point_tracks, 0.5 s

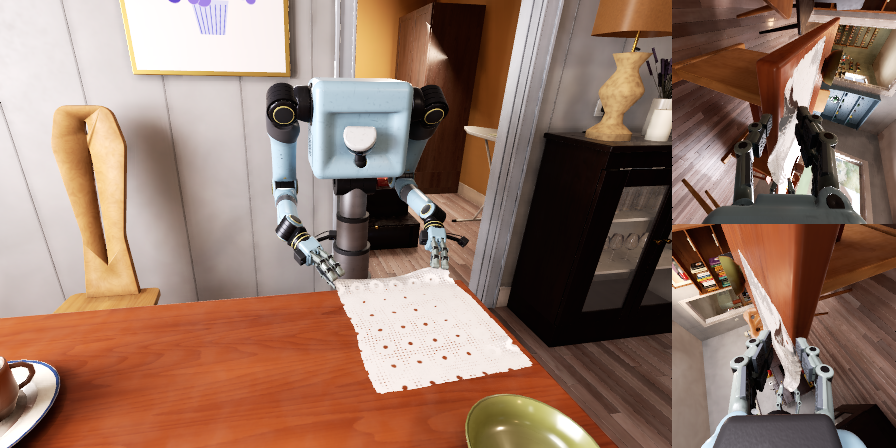R 1 152 958, 62 60 -50, -8 69 72, 32. L 294 134 1016, -12 71 -69, 8 -69 -72, 32. Camera 527, 2 -92 -38
0: (309.5, 250.6, 1.018)
1: (336.1, 273.3, 0.940)
2: (334.5, 284.2, 0.977)
10: (434.1, 238.5, 1.099)
11: (439.7, 263.9, 0.997)
12: (434.5, 274.6, 1.035)

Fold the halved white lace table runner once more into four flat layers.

0: (309.4, 249.8, 1.027)
1: (335.8, 271.9, 0.949)
2: (334.5, 281.8, 0.980)
10: (433.2, 237.9, 1.107)
11: (438.5, 262.9, 1.006)
12: (434.2, 272.5, 1.037)
